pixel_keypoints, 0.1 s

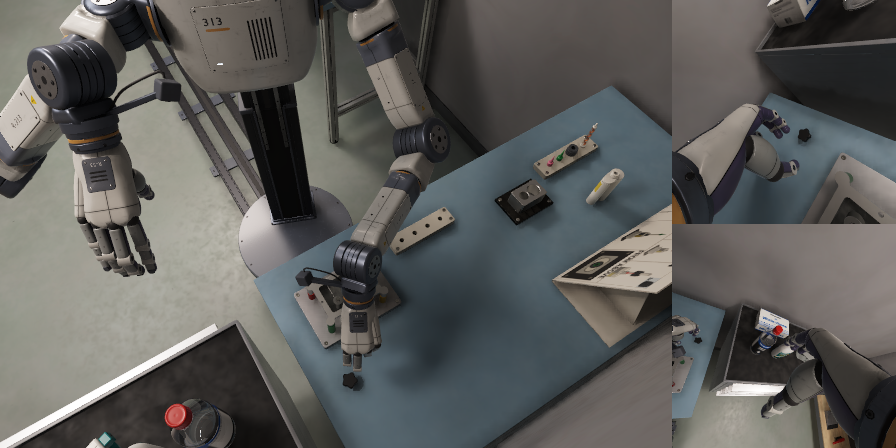R -266 7 694, 4 47 88, 15 87 -47, 96, tips 15 -12 123, 21 106 124, 4 106 125, -13 107 122, -28 104 102. L 34 254 1032, 3 47 88, -2 -88 47, 45, tips 15 -17 125, 24 -77 125, 6 -76 126, -10 -40 66, -22 -39 59. Base. Camera 1156, -4 -47 -88

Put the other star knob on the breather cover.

R274436500 L513677491511678490515721492t500500500i500500500m500500500r500500500l500500500 B500500500
